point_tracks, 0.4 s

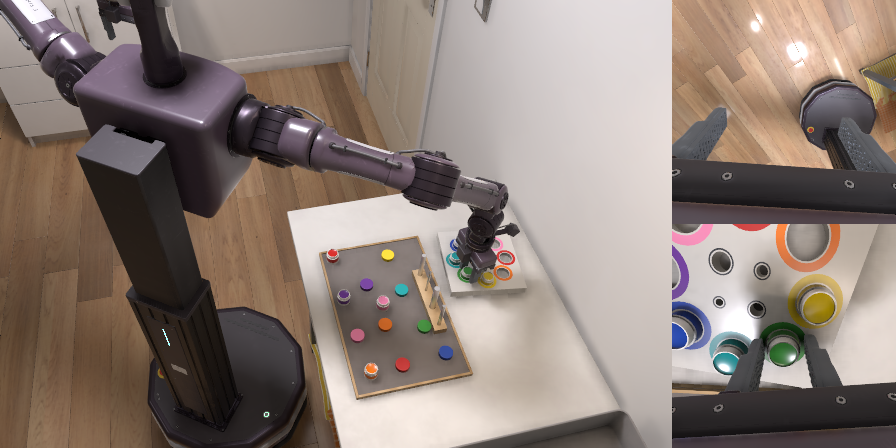R 342 122 1542, -2 63 77, 36 72 -59, 39. L -570 -509 1654, -2 64 77, 92 30 -23, 110. Base. Camera 1302, 2 -64 -77
0: (477.2, 242.1, 1.449)
1: (462.3, 261.8, 1.559)
2: (473.5, 279.4, 1.525)
10: (117.4, -1.5, 1.561)
11: (148.8, 44.3, 1.639)
12: (109.1, 33.3, 1.669)
base: (0.000, 0.000, 0.000)

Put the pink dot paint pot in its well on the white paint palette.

0: (477.8, 237.4, 1.435)
1: (462.7, 257.6, 1.545)
2: (474.1, 275.2, 1.511)
10: (117.2, -1.5, 1.561)
11: (148.7, 44.3, 1.638)
12: (109.0, 33.3, 1.669)
